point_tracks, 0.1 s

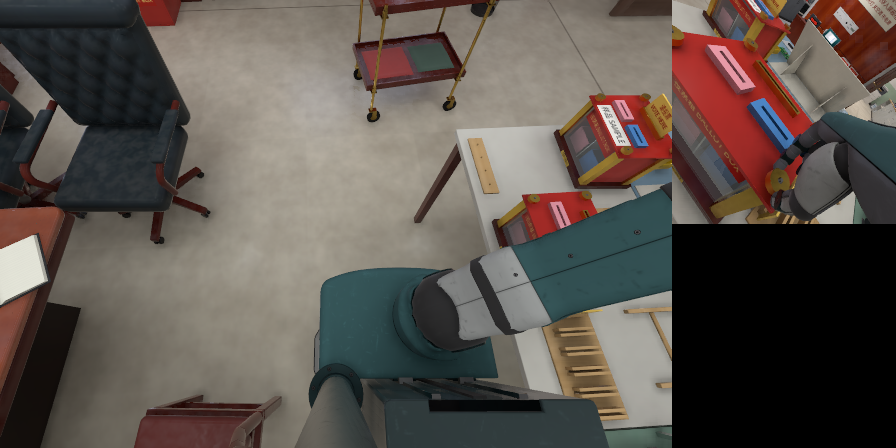R 571 123 725, 1 43 90, 95 -27 12, 9, tips 4 30 123, 18 63 126, 6 45 70. Base. Head 0 66. Camera 1716, 0 -41 -91
0: (603.8, 256.7, 0.616)
1: (559.1, 274.2, 0.723)
2: (569.1, 270.8, 0.726)
3: (0.004, 0.030, 0.123)
4: (0.018, 0.063, 0.126)
5: (0.006, 0.045, 0.070)
base: (0.000, 0.000, 0.000)
head: (-0.001, 1.151)

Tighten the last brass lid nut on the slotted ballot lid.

0: (604.8, 258.2, 0.614)
1: (561.3, 275.0, 0.721)
2: (568.3, 272.7, 0.724)
3: (0.015, 0.034, 0.122)
4: (0.016, 0.059, 0.124)
5: (0.006, 0.044, 0.069)
